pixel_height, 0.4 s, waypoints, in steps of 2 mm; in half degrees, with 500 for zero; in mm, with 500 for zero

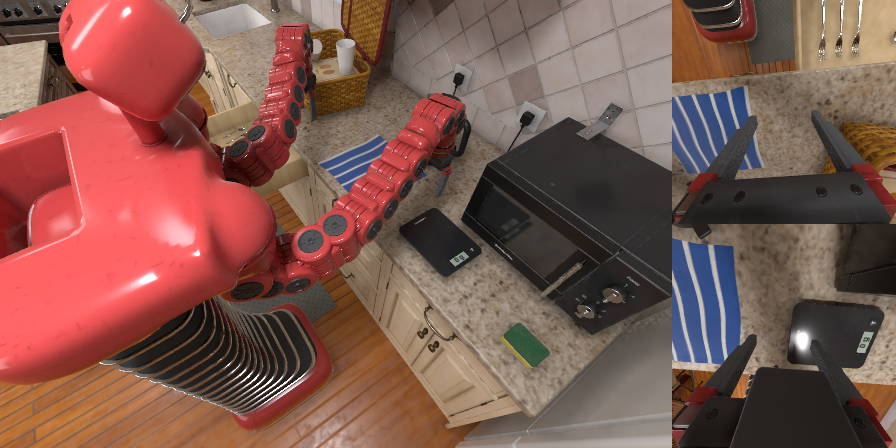R 260 730 677, 0 100 0, 54 0 -84, 80. L -133 698 1037, 0 100 0, -54 0 84, 80. Camera 1811, -3 81 59, 100 4 0

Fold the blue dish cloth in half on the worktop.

R425182539502488500500 L310111554500513499500
